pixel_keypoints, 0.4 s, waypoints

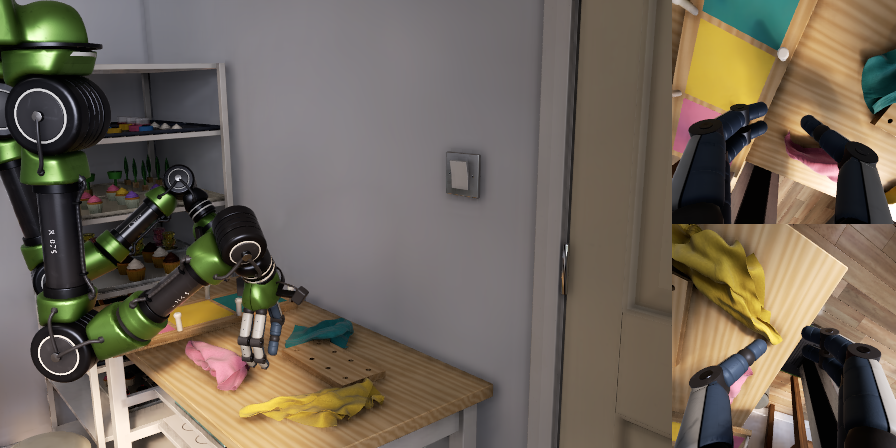R -122 223 1149, 2 98 21, -35 20 -92, 38, tips 0 -28 145, 12 27 146, -12 27 147. L -287 119 1604, 8 93 35, 85 12 -52, 36, tips 0 27 145, 12 -26 146, -12 -26 146. Base. Camera 1383, -3 -98 -21

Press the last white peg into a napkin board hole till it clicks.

R426592500t500500500i500500500m500499500 L320539481340610485324598492t500500500i500500500m500501500 B500500500
